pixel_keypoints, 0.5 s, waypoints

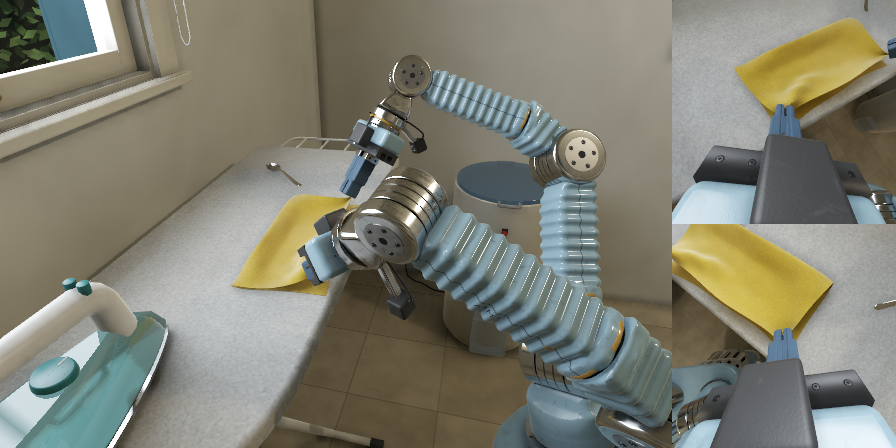R 26 -64 849, -47 87 15, -52 -41 75, 1. L -29 61 634, -41 31 86, 80 -32 50, 2. Camera 1279, -4 -87 -49

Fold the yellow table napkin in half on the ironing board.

R546372508519461509514457504 L521538512489575506480583509
